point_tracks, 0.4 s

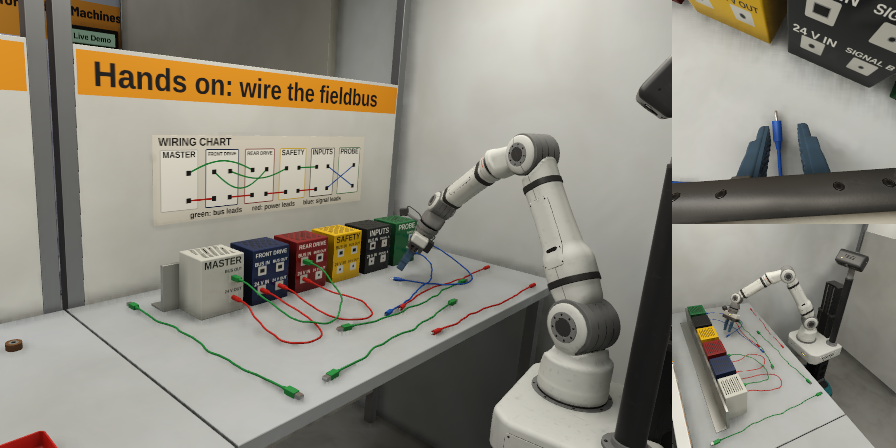R 206 127 1620, -51 81 30, 23 -21 95, 28. Base. Camera 510, 6 -98 -21
0: (422.3, 232.7, 1.584)
1: (400.1, 265.8, 1.597)
2: (401.8, 261.4, 1.643)
base: (0.000, 0.000, 0.000)

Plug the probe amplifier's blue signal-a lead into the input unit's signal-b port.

0: (421.1, 238.8, 1.582)
1: (399.1, 272.1, 1.593)
2: (400.4, 267.6, 1.639)
